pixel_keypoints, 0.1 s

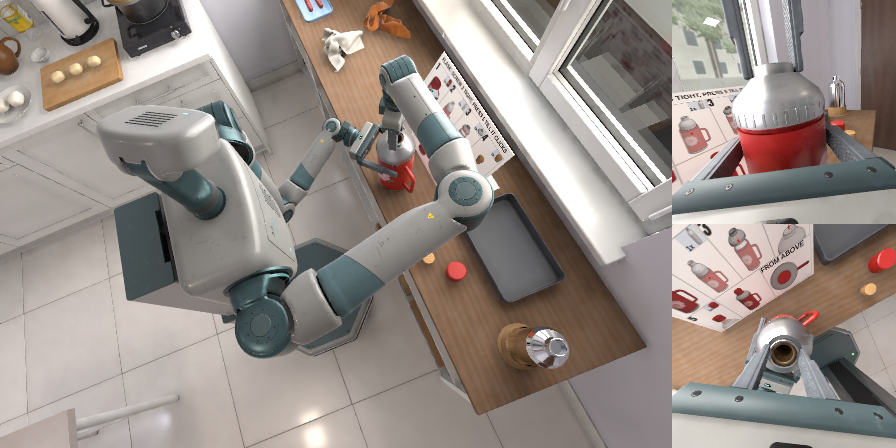R 179 -259 1025, 14 31 94, -31 92 -26, 53. L 217 -216 1114, 86 43 -28, -49 85 -21, 118. Base. Camera 1174, -15 -32 -94

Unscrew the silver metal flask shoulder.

R559332498555357499562383497 L532380500556424501573377499 B500500500
